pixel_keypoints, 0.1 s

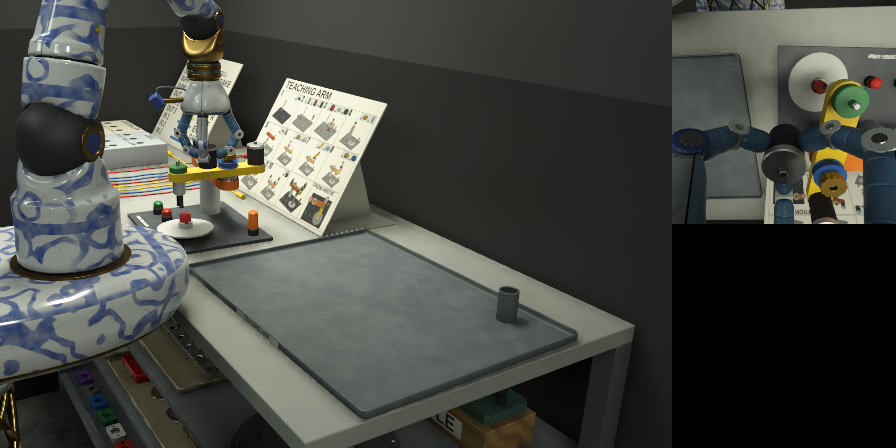R -238 -118 1328, -2 95 32, -2 -32 95, 28, tips 0 -22 131, 20 11 131, -19 11 131. Base. Camera 499, 3 -95 -32

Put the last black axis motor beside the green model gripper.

R350289513351388518354382507t500511494i485491490m516491489 B500500500
